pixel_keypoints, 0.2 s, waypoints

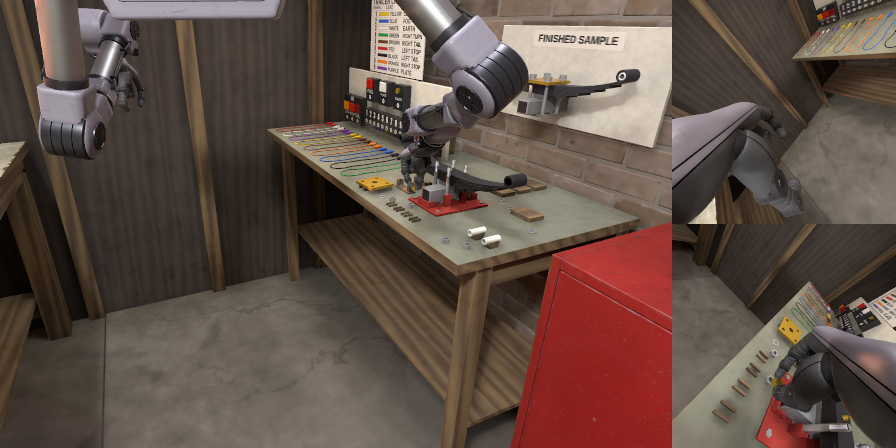R 212 -108 1215, 13 85 50, -46 -40 79, 1, tips 14 35 124, 21 57 125, 5 44 64, -12 41 57, -28 39 52. L -535 -307 1186, 1 91 42, 6 41 -91, 38, tips 15 -10 115, 24 -82 117, 5 -43 74, -11 -40 66, -27 -38 59. Base. Camera 1353, -1 -91 -41

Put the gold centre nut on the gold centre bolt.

R585345494587411498584408492t503510497i499492497m500501499r500500500l500500500 L288253500294328503301322497t500500500i500500500m500500500r500500500l500500500 B500500500
